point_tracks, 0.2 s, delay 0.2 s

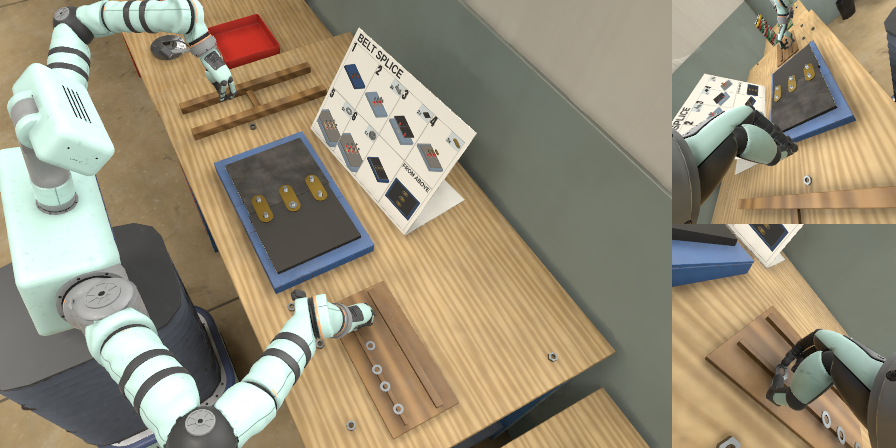R 41 218 1081, 0 55 83, 89 -37 25, 8, tips 14 24 90, 15 52 91, 6 36 60. L -278 -314 1269, -2 55 83, -78 -53 34, 0, tips 11 -40 102, 18 -37 104, 3 -41 105. Base. Camera 1887, 0 -55 -83
0: (356.9, 302.0, 0.981)
1: (348.7, 329.0, 1.078)
2: (360.4, 323.4, 1.085)
3: (0.014, 0.024, 0.090)
4: (0.015, 0.052, 0.091)
5: (0.006, 0.036, 0.060)
10: (214.1, 56.4, 1.169)
11: (220.0, 94.5, 1.273)
12: (225.7, 98.1, 1.266)
13: (0.011, -0.040, 0.102)
14: (0.018, -0.037, 0.104)
15: (0.003, -0.041, 0.105)
base: (0.000, 0.000, 0.000)

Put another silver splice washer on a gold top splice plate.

0: (357.2, 292.0, 0.952)
1: (349.1, 320.6, 1.049)
2: (360.6, 315.0, 1.056)
4: (0.015, 0.050, 0.091)
10: (214.0, 56.4, 1.169)
11: (220.0, 94.5, 1.273)
12: (225.6, 98.1, 1.266)
13: (0.014, -0.047, 0.099)
14: (0.017, -0.033, 0.102)
15: (0.004, -0.037, 0.103)
